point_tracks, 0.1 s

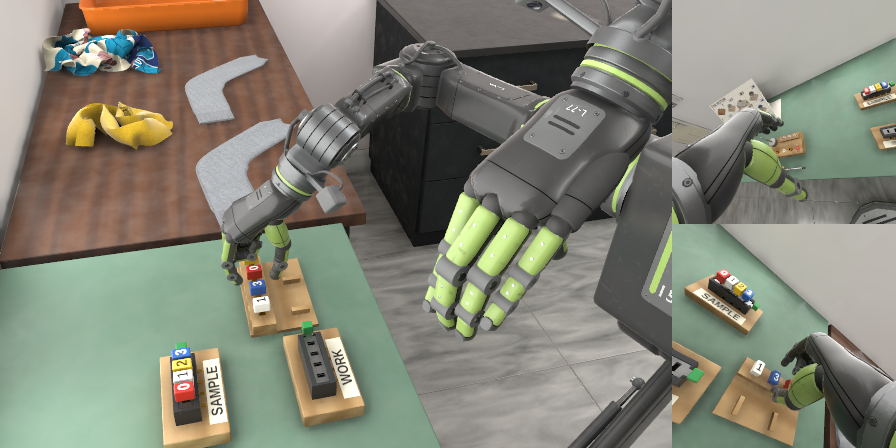R -111 69 903, -1 81 59, -97 12 -20, 22, tips 15 21 125, 15 73 126, 7 43 74, -10 40 66, -21 39 60. L 121 35 475, -1 81 58, 83 -32 46, 96, tips 15 12 123, 21 -106 124, 4 -106 125, -13 -107 122, -28 -104 102. Base. Camera 649, 1 -81 -59
0: (249.9, 201.2, 0.832)
1: (270.2, 271.0, 0.907)
2: (240.1, 275.2, 0.899)
3: (0.015, 0.021, 0.125)
4: (0.015, 0.073, 0.126)
5: (0.007, 0.043, 0.074)
6: (-0.010, 0.040, 0.066)
7: (-0.021, 0.039, 0.060)
10: (531.9, 123.3, 0.405)
11: (554.7, 245.3, 0.501)
12: (440.5, 301.3, 0.448)
13: (0.015, 0.012, 0.123)
14: (0.021, -0.106, 0.124)
15: (0.004, -0.106, 0.125)
16: (-0.013, -0.107, 0.122)
17: (-0.028, -0.104, 0.102)
base: (0.000, 0.000, 0.000)

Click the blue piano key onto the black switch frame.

0: (249.6, 209.4, 0.839)
1: (266.9, 278.5, 0.913)
2: (243.0, 281.8, 0.906)
3: (0.015, 0.027, 0.125)
4: (0.015, 0.067, 0.126)
5: (0.007, 0.044, 0.074)
6: (-0.010, 0.040, 0.065)
7: (-0.021, 0.039, 0.059)
10: (531.9, 123.4, 0.405)
11: (554.5, 245.4, 0.501)
12: (440.3, 301.3, 0.448)
